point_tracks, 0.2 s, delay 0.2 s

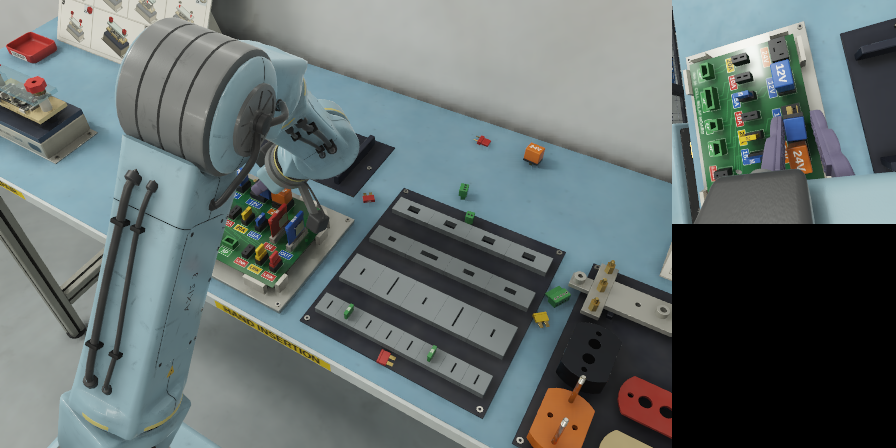R -115 -59 935, -50 25 83, 56 -63 53, 27. Camera 703, -5 -67 -74
0: (294.7, 158.2, 0.835)
1: (250.5, 194.1, 0.922)
2: (269.6, 176.0, 0.947)

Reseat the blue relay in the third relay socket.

0: (295.9, 157.6, 0.837)
1: (251.7, 193.4, 0.924)
2: (270.8, 175.3, 0.949)
